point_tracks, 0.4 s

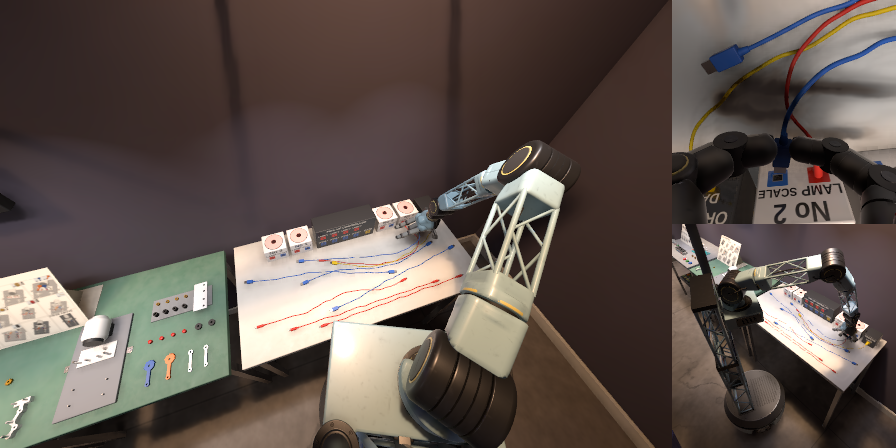R 448 36 1265, -5 41 91, -99 9 -9, 9, tips 0 -18 157, 30 125 156, 0 15 160, -30 115 165. Base. Head 6 53. Camera 1994, 0 -61 -80
0: (426.3, 220.4, 1.156)
1: (419.9, 229.4, 1.267)
2: (414.7, 229.9, 1.264)
3: (0.000, -0.018, 0.157)
4: (0.030, 0.125, 0.156)
5: (0.000, 0.015, 0.160)
6: (-0.030, 0.115, 0.165)
base: (0.000, 0.000, 0.000)
head: (0.098, 0.921)

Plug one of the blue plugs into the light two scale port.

0: (426.2, 218.0, 1.203)
1: (418.0, 226.8, 1.314)
2: (415.0, 227.7, 1.309)
3: (0.000, -0.001, 0.147)
4: (0.030, 0.126, 0.156)
5: (0.000, -0.014, 0.140)
6: (-0.030, 0.119, 0.162)
